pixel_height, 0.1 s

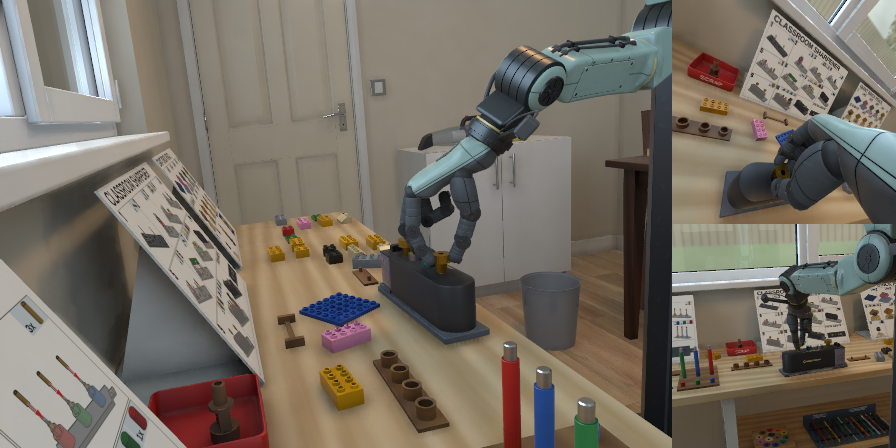R 133 213 730, -1 100 0, -97 -1 26, 17, tips 19 38 148, 31 73 150, 7 74 149, -14 52 67. Base. Camera 325, -2 21 98, 100 9 0

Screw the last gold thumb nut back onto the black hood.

R440251112500529500486t504523493i498489497m500491496r500499500 B500500500
